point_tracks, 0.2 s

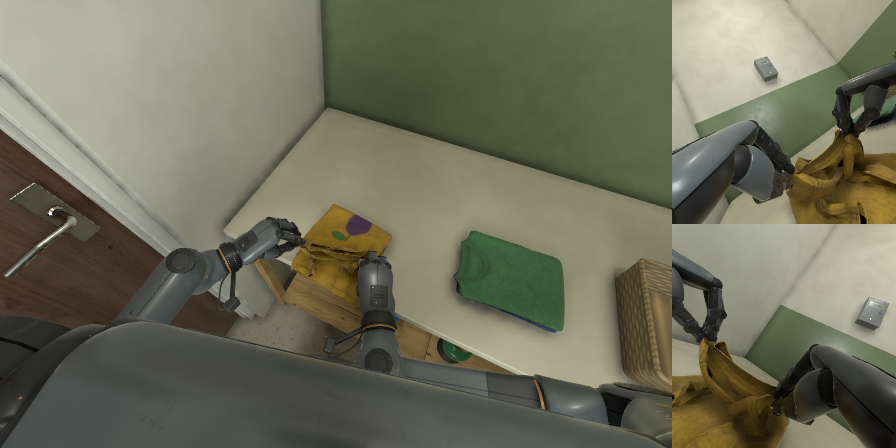R 62 93 596, -4 -22 97, 10 -97 -22, 0, tips 15 37 125, 24 51 125, 6 53 126, -13 48 121. L -92 41 612, 61 7 79, -53 78 34, 0, tips 15 -40 123, 24 -53 126, 6 -48 123, -13 -48 121. Base. Head 11 57. Camera 1416, 0 -54 -84
0: (371.4, 287.9, 0.479)
1: (361.6, 267.6, 0.598)
2: (362.7, 259.4, 0.594)
3: (0.015, 0.037, 0.125)
4: (0.024, 0.051, 0.125)
5: (0.006, 0.053, 0.126)
6: (-0.013, 0.048, 0.121)
10: (252.1, 239.3, 0.518)
11: (294.0, 243.7, 0.616)
12: (298.1, 237.3, 0.609)
13: (0.015, -0.040, 0.123)
14: (0.024, -0.053, 0.126)
15: (0.006, -0.048, 0.123)
16: (-0.013, -0.048, 0.121)
base: (0.000, 0.000, 0.000)
head: (0.200, 1.002)

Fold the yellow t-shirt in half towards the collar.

0: (369.6, 291.4, 0.481)
1: (360.3, 270.5, 0.600)
2: (361.4, 262.3, 0.595)
3: (0.020, 0.070, 0.110)
4: (0.022, 0.031, 0.116)
5: (0.006, 0.042, 0.120)
6: (-0.013, 0.047, 0.121)
10: (251.7, 242.7, 0.522)
11: (293.4, 246.6, 0.619)
12: (297.4, 240.3, 0.613)
13: (0.020, -0.066, 0.111)
14: (0.023, -0.034, 0.117)
15: (0.006, -0.043, 0.120)
16: (-0.012, -0.048, 0.121)
